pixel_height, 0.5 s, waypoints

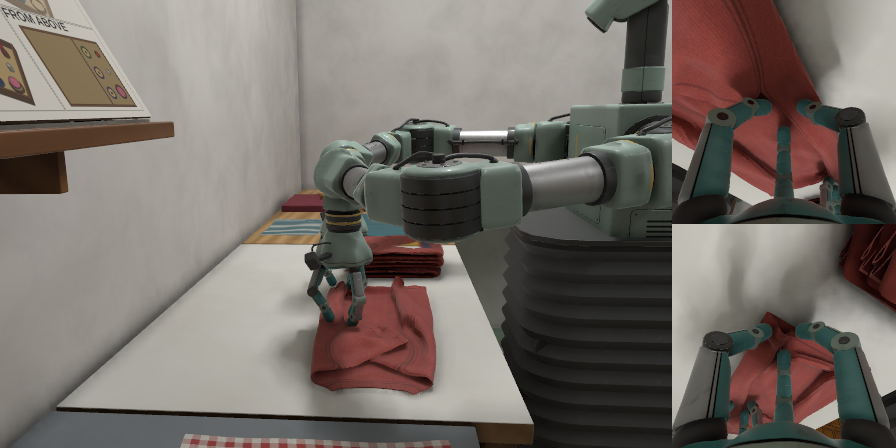R 11 342 1133, 0 100 0, 100 0 -8, 32, tips 0 -24 146, 21 12 147, -21 12 147. L 9 344 936, 0 100 0, -100 0 8, 34, tips 0 25 147, 21 -13 147, -21 -12 147. Base. Camera 368, 0 20 98, 100 2 0

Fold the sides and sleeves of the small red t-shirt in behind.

R344280023500500500494t500504501i495497500m505497500 L345315020500500500494t500495500i496503500m504503500 B500500500
